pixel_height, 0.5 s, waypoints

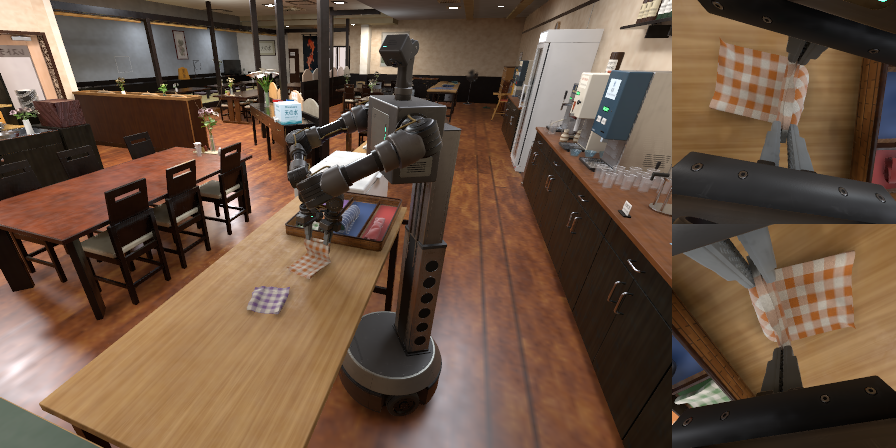R -119 734 1326, 1 100 -1, -56 0 -83, 2. L -35 730 1275, -16 98 11, 55 0 84, 11. Base. Camera 841, 0 45 89, 100 0 0

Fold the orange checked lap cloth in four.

R303239107500499500502 L321245106500499500495 B500500500
